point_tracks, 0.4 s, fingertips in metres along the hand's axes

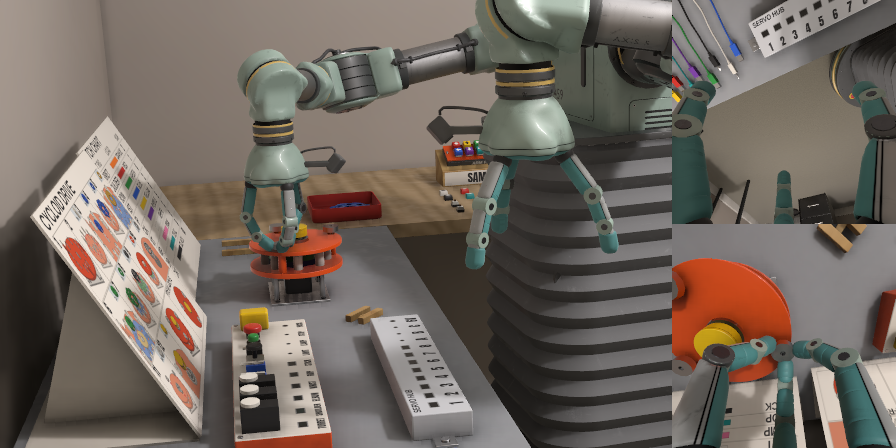R -83 26 1596, 5 97 23, -56 22 -80, 18, tips 0 -18 146, 11 12 145, -14 10 145. L 199 15 1112, 6 97 24, -21 -22 95, 142, tips 0 82 147, 71 -41 147, -71 -41 147. Base. Camera 494, -6 -97 -23
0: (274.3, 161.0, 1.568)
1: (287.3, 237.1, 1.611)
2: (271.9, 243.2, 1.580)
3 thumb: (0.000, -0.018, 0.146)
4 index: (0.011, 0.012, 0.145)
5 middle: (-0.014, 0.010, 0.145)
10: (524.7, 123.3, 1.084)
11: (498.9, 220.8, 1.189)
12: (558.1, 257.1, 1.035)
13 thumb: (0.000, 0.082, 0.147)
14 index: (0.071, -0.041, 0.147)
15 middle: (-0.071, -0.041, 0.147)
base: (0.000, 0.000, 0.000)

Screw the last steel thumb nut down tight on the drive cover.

0: (273.9, 156.8, 1.567)
1: (288.1, 232.6, 1.612)
2: (270.2, 239.5, 1.577)
3 thumb: (0.000, -0.021, 0.146)
4 index: (0.019, 0.008, 0.145)
5 middle: (-0.018, 0.013, 0.145)
10: (524.6, 123.2, 1.084)
11: (498.9, 220.8, 1.189)
12: (558.1, 257.0, 1.035)
